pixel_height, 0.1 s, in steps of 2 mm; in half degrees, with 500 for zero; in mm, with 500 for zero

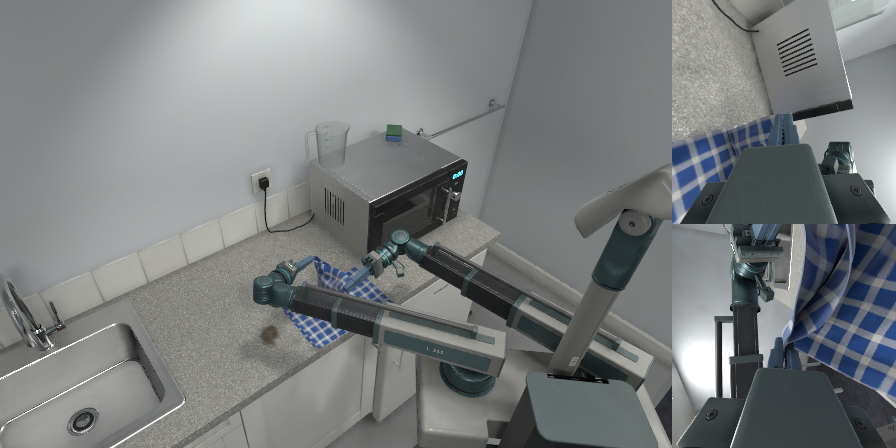R 41 1035 983, -74 25 -63, 21 97 13, 3. L -84 1038 1111, 51 26 82, 37 -93 7, 1. Camera 2107, 0 62 78, 100 0 0

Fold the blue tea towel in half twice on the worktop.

R343294527506500493498 L305265526492501504499
